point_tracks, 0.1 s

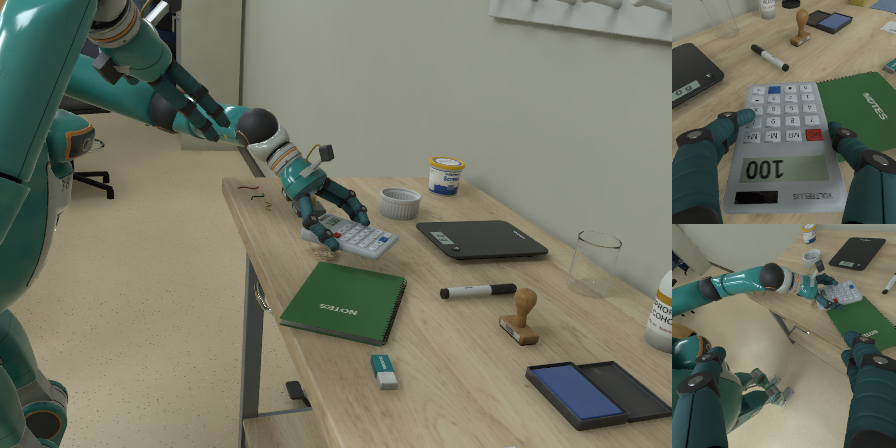R -209 -158 780, 15 34 93, 81 49 -31, 126, tips 0 -75 146, 12 74 147, -12 74 147. L 20 10 1039, 66 74 -7, -48 36 -80, 86, tips 0 56 146, 12 -39 147, -12 -56 146. Camera 454, 9 -93 -36
0: (126.8, 41.0, 0.668)
1: (130.5, 75.1, 0.803)
2: (214.0, 124.1, 0.757)
3: (0.000, -0.075, 0.146)
4: (0.012, 0.074, 0.147)
5: (-0.012, 0.074, 0.147)
10: (299.9, 176.9, 1.048)
11: (331.2, 240.9, 0.997)
12: (360.6, 218.1, 1.082)
13: (0.000, 0.056, 0.146)
14: (0.012, -0.039, 0.147)
15: (-0.012, -0.056, 0.146)

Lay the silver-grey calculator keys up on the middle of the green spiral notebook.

0: (126.6, 41.1, 0.668)
1: (130.4, 75.2, 0.803)
2: (213.9, 124.1, 0.757)
10: (300.2, 185.7, 1.007)
11: (327.5, 252.7, 0.954)
12: (361.0, 233.2, 1.021)
13: (0.000, 0.045, 0.147)
14: (0.012, -0.040, 0.147)
15: (-0.012, -0.038, 0.147)
